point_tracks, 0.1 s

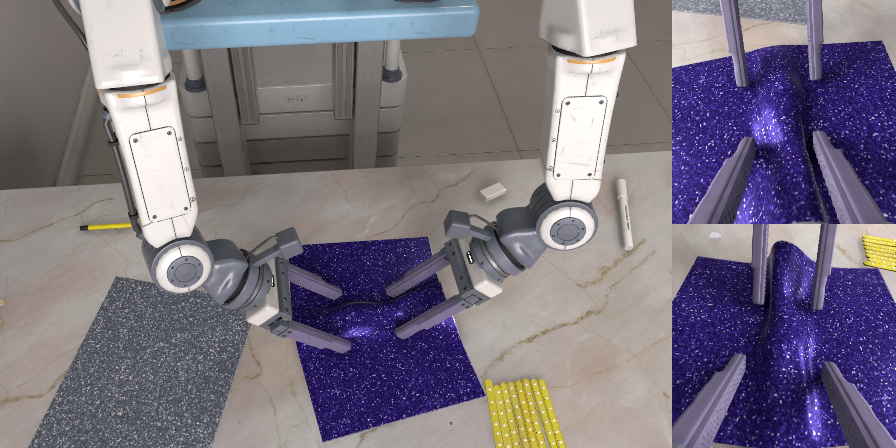R 0 124 800, 70 37 61, 14 77 -63, 70. L 87 114 808, -71 52 48, -14 -77 63, 53. Camera 1475, 0 -63 -78
0: (264.8, 289.2, 0.727)
1: (330.3, 288.1, 0.828)
2: (339.7, 347.3, 0.771)
10: (473.4, 265.1, 0.751)
11: (394.4, 285.6, 0.831)
12: (405.7, 332.6, 0.785)

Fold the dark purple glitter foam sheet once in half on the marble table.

0: (265.9, 291.0, 0.731)
1: (330.9, 292.9, 0.830)
2: (339.2, 345.6, 0.780)
10: (472.0, 267.8, 0.755)
11: (394.3, 289.9, 0.834)
12: (404.6, 333.1, 0.791)
